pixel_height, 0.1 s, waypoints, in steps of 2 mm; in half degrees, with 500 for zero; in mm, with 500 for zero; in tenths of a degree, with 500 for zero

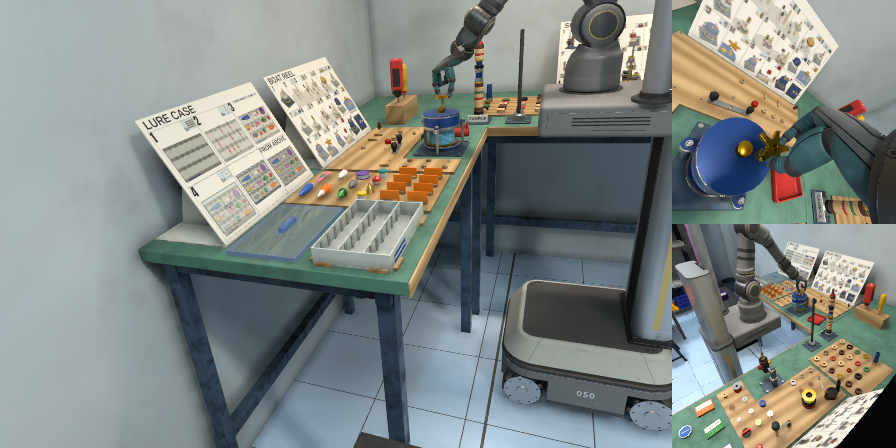R 283 266 1401, 0 100 0, -67 0 74, 10, tips 13 23 104, 13 54 105, 6 37 54. Base. Camera 1223, -5 42 91, 99 11 0

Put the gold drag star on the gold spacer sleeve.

R443093479500501500490t501506499i501494498m500500501 B500500500
